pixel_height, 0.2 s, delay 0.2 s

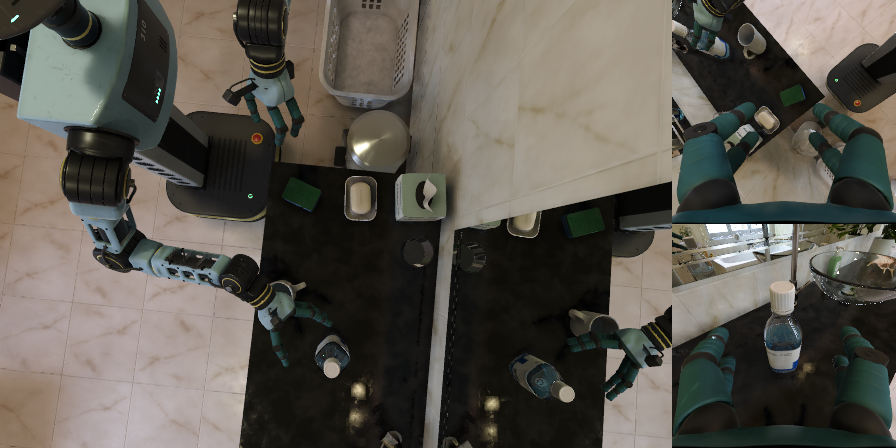R -71 1001 -189, 62 39 -68, -74 0 -67, 112, tips 19 -66 131, 19 66 131, -19 66 131, -19 -66 131. L -119 813 261, -4 90 -44, -65 32 69, 58, tips 18 37 131, 19 -37 131, -19 -37 131, -19 37 131. Camera 1189, 0 100 8, 100 0 0

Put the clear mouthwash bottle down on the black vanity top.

done
